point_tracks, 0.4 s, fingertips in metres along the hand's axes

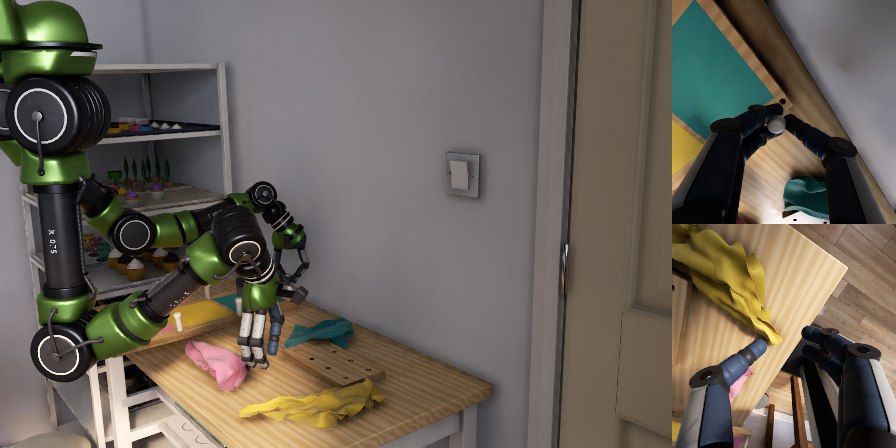R -122 223 1149, 2 98 21, -35 20 -92, 38, tips 0 -28 145, 12 27 146, -12 27 147. L -120 145 1784, 3 96 29, 100 -1 -9, 0, tips 0 7 144, 12 -10 146, -12 -7 145. Base. Camera 1383, -3 -98 -21
0: (261.2, 285.6, 1.124)
1: (271.6, 345.9, 1.176)
2: (256.7, 358.7, 1.122)
3 thumb: (0.000, -0.028, 0.145)
4 index: (0.012, 0.027, 0.146)
5 middle: (-0.012, 0.027, 0.147)
10: (287.9, 234.4, 1.749)
11: (293.9, 276.9, 1.783)
12: (286.5, 276.9, 1.785)
13 thumb: (0.000, 0.007, 0.144)
14 index: (0.012, -0.010, 0.146)
15 middle: (-0.012, -0.007, 0.145)
base: (0.000, 0.000, 0.000)

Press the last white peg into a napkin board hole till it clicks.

0: (261.2, 285.6, 1.124)
1: (271.6, 345.8, 1.176)
2: (256.7, 358.7, 1.122)
5 middle: (-0.012, 0.026, 0.147)
10: (288.8, 238.4, 1.753)
11: (295.1, 280.6, 1.788)
12: (287.7, 280.6, 1.790)
13 thumb: (0.000, 0.004, 0.143)
14 index: (0.012, -0.006, 0.145)
15 middle: (-0.012, -0.006, 0.145)
